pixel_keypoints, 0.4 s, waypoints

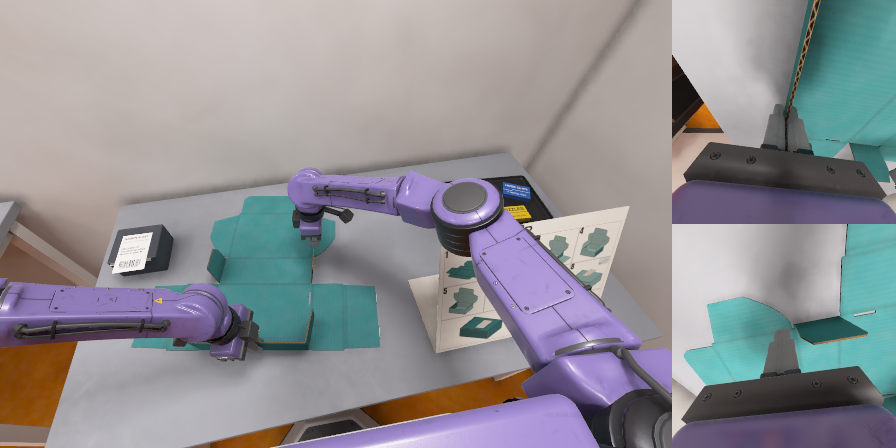R -59 46 809, 0 60 80, -2 80 -60, 0. L -177 267 652, 24 58 77, 2 -80 60, 7. Base. Head -9 53. Camera 739, 0 -60 -80

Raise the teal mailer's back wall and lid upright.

R474488508 L390654501420673497418687503 B500500500
